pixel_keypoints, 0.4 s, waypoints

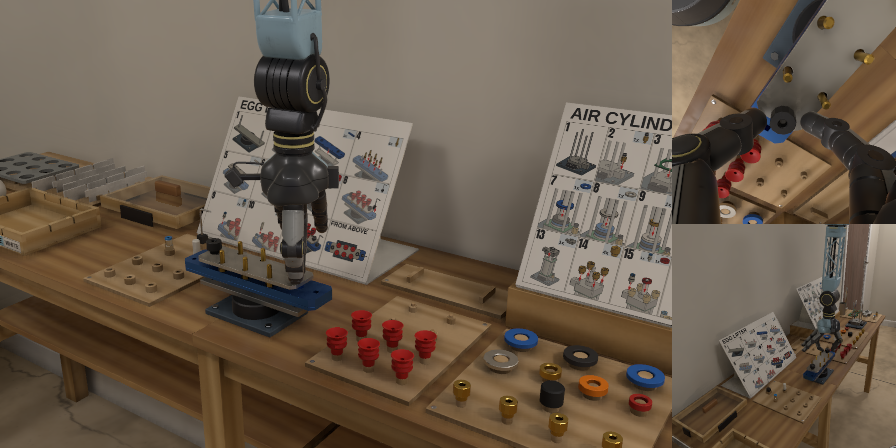R -60 57 1186, 1 93 36, 5 -36 93, 32, tips 0 -29 176, 30 124 157, 0 27 178, -30 123 158. Base. Camera 1381, -1 -93 -36

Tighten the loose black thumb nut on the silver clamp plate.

R459444500459559509461548490t500504500i500500500m500490500r500502498 B500500500
